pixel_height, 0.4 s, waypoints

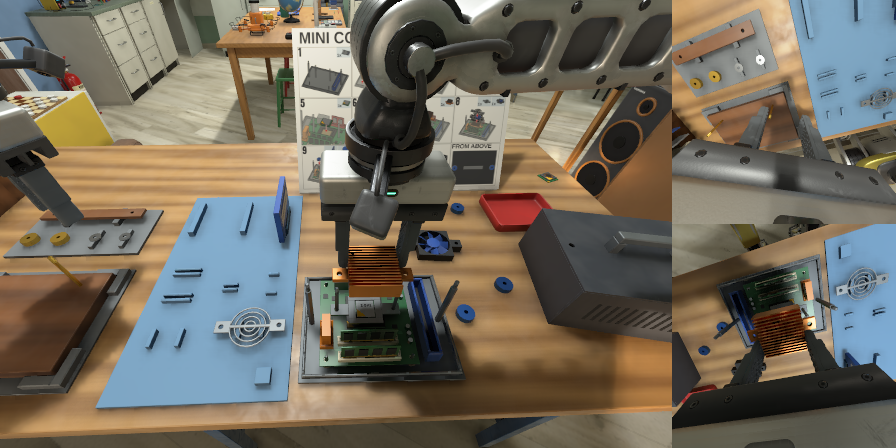R 42 254 208, 0 100 -2, -100 0 0, 56. L -334 223 257, 0 100 -1, 87 0 -49, 44. Base. Head -6 45. Camera 371, 0 70 71, 100 0 0

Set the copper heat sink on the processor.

R367263100500498500490 L054205148
